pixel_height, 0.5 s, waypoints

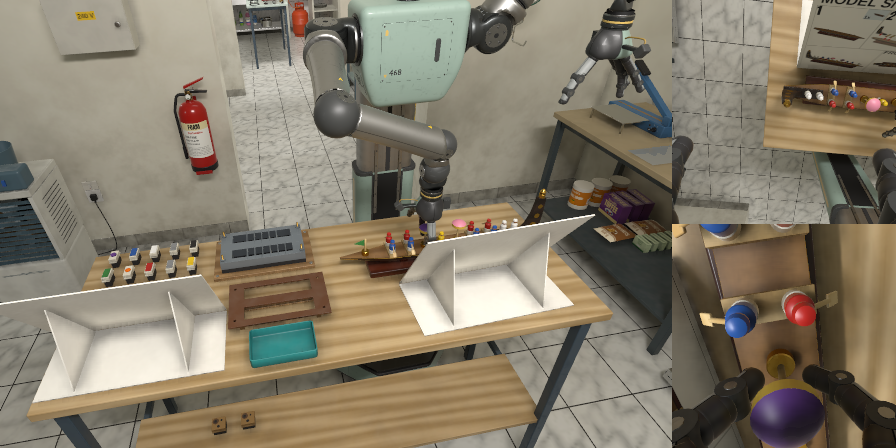R 235 755 986, 0 100 9, -11 -9 99, 27, tips 0 -23 145, 23 97 133, 0 21 147, -23 97 133. L 599 354 996, 0 100 0, -98 0 -20, 126, tips 0 76 145, 23 -102 129, 0 -74 147, -23 -102 129. Base. Camera 850, -2 58 81, 100 3 0

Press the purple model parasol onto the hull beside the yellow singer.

R424235094500500500529t500486500i500505496m500515500r500507494 L592093496500500500500t500500500i500499499r500499499 B500500500
